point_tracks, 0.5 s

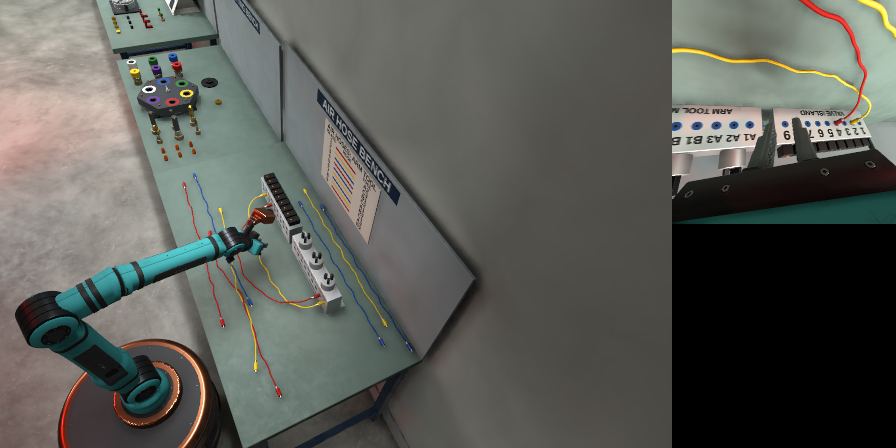R -292 75 1641, 32 7 94, -82 -48 31, 23. Base. Camera 1450, 9 -63 -77
0: (244.7, 241.4, 1.528)
1: (265.1, 244.9, 1.634)
2: (256.7, 239.4, 1.648)
base: (0.000, 0.000, 0.000)

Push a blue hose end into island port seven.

0: (227.7, 218.4, 1.592)
1: (243.9, 219.5, 1.708)
2: (233.6, 216.6, 1.713)
